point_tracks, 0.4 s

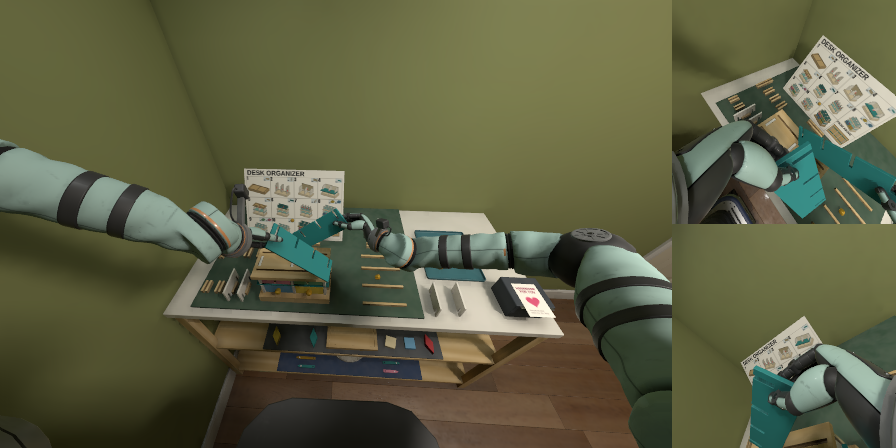R 4 -7 626, -98 -6 20, 20 -54 82, 1, tips 13 32 104, 18 45 105, 3 45 105. L -139 36 522, 70 10 71, 71 -18 -68, 1, tips 12 -32 104, 16 -46 105, 3 -46 104. Base. Camera 1544, 0 -73 -68
0: (380.1, 223.1, 0.602)
1: (335.7, 222.4, 0.618)
2: (337.2, 218.5, 0.635)
3: (0.013, 0.032, 0.104)
4: (0.018, 0.045, 0.105)
5: (0.003, 0.045, 0.105)
10: (220.7, 235.4, 0.437)
11: (277.7, 238.0, 0.515)
12: (273.0, 239.2, 0.529)
13: (0.012, -0.032, 0.104)
14: (0.016, -0.046, 0.105)
15: (0.003, -0.046, 0.104)
base: (0.000, 0.000, 0.000)

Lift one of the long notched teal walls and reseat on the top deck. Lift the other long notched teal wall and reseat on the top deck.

0: (370.4, 221.4, 0.621)
1: (327.1, 221.4, 0.628)
2: (328.2, 217.2, 0.644)
3: (0.014, 0.046, 0.099)
4: (0.017, 0.038, 0.102)
5: (0.003, 0.041, 0.103)
10: (217.4, 239.3, 0.455)
11: (274.7, 239.0, 0.526)
12: (271.0, 239.5, 0.541)
13: (0.013, -0.047, 0.098)
14: (0.016, -0.037, 0.101)
15: (0.004, -0.041, 0.102)
